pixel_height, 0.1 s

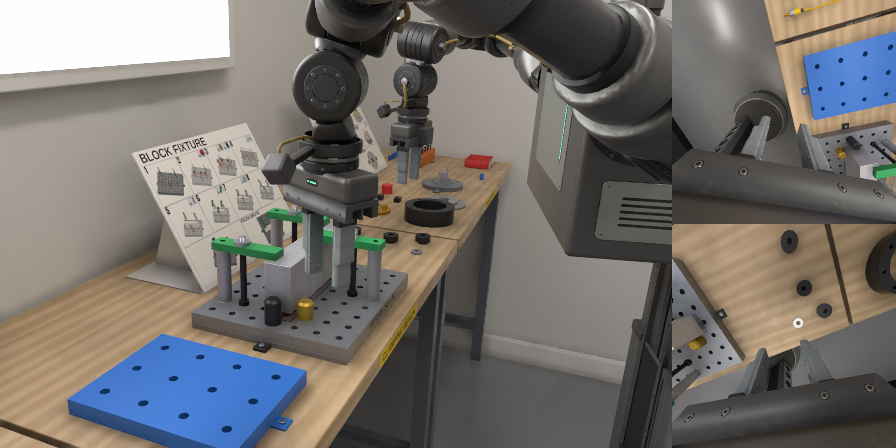R 168 324 1320, -1 100 0, 56 0 83, 45. L -3 272 652, 0 100 0, -64 0 76, 39. Base. Camera 514, 1 32 95, 100 -3 0

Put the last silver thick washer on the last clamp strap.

R418194142500500499500 L325268242500500500500 B500500500
